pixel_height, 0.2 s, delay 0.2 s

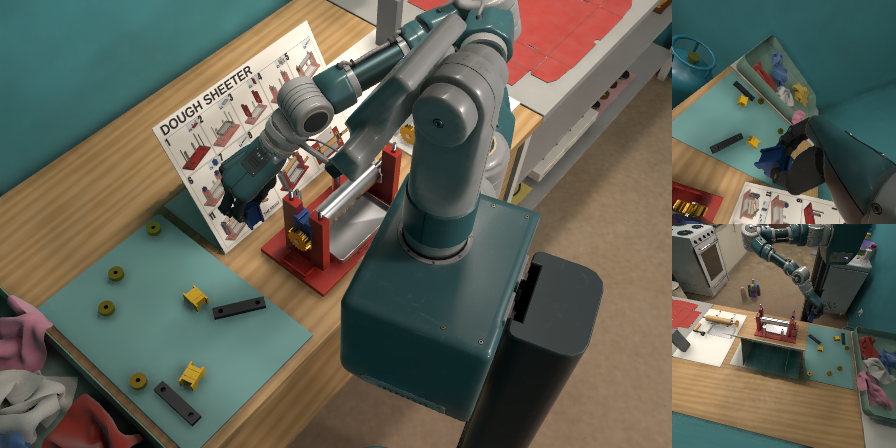R -150 974 773, -20 96 17, -73 -3 -69, 22, tips 15 26 124, 24 63 125, 6 63 126, -10 42 56, -22 42 51. Base. Camera 1220, 0 80 60, 100 0 0

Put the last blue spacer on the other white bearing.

R292177257500495496485t502518494i499492498m499490496r499500501l501499501 B500500500
